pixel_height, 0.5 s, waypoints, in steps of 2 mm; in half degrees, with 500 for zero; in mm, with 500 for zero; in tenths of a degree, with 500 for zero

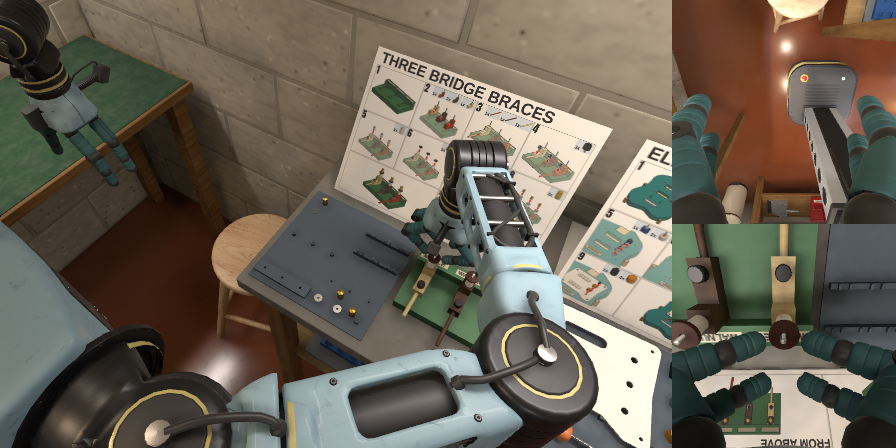R 197 629 398, 0 100 -1, -85 0 52, 23, tips 19 -19 109, 19 19 108, -19 18 108, -19 -18 109. L -392 506 500, 0 100 0, 86 0 -52, 112, tips 19 66 131, 19 -66 131, -19 -66 131, -19 66 131. Base. Camera 1553, 2 81 59, 100 -2 0

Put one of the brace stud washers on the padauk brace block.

R432248471501503499501t500500500i500500501m500502501r500499501 L091155524500500500500 B500500500
